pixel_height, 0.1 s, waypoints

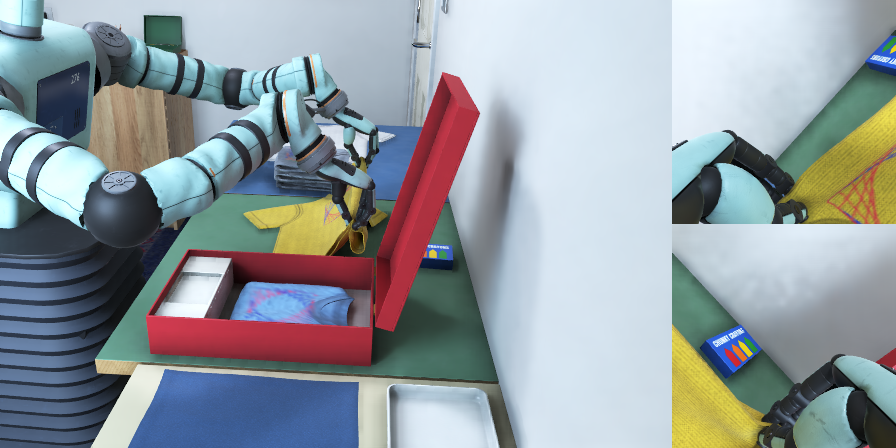R 38 410 910, 6 100 -1, 100 -6 -7, 0, tips 15 32 104, 18 43 106, 6 41 104. L 61 410 1204, 7 100 -1, -100 7 7, 0, tips 14 -34 103, 17 -46 105, 3 -41 104. Base. Camera 512, 1 41 91, 100 -2 0

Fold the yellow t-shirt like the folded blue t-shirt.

R355198142500500502500t502529485i497479489m497494496 L362143142500500503500t503474486i499519491m501506496 B500500500
